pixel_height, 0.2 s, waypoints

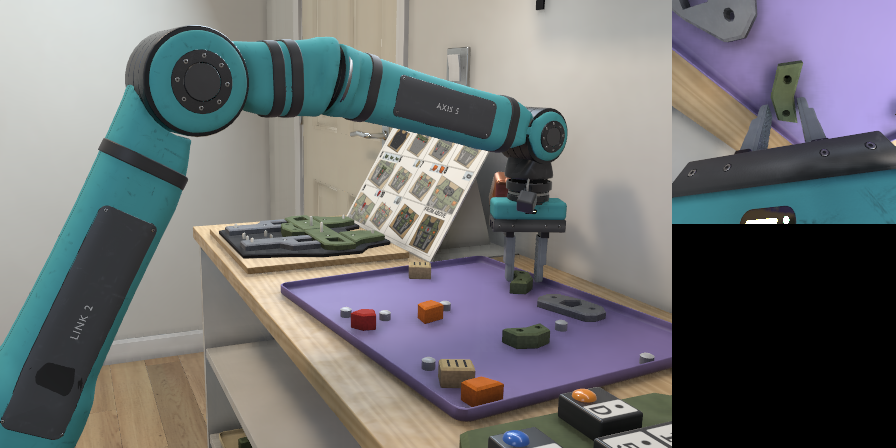R 303 310 1082, 0 100 0, -100 0 7, 35. Base. Camera 333, 0 21 98, 100 0 0

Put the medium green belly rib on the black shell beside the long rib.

R523275020500500500479 B500500500
